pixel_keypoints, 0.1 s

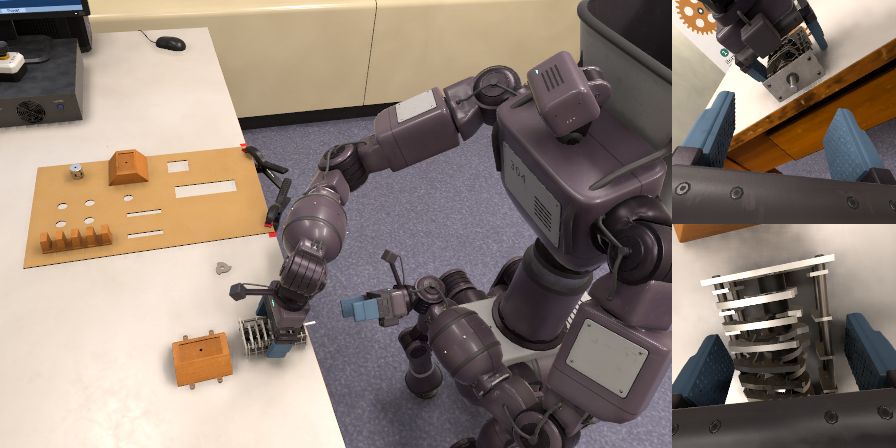R -132 218 1101, -40 73 56, -30 -68 67, 94. L 35 181 1137, -95 15 -27, -26 7 96, 75. Camera 1734, 8 -72 -69

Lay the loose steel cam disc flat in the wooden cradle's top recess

R457598497 L568611500509624500522629500
